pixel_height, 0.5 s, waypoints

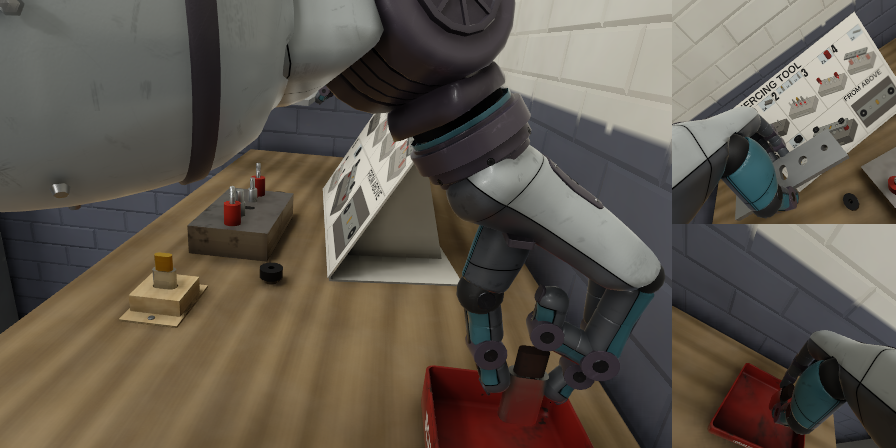R 151 209 269, -1 100 1, 99 1 -17, 11, tips 21 36 153, 23 78 154, 9 55 79. L -56 93 944, 0 100 1, -99 0 11, 46, tips 21 -24 153, 30 -90 154, 6 -91 154. Base. Camera 308, 2 36 93, 100 -7 0

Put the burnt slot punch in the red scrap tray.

R531382095500500499489t502514496i502487496m500500500 L303089219500500500485t503467491i500522494m500511497 B500500500
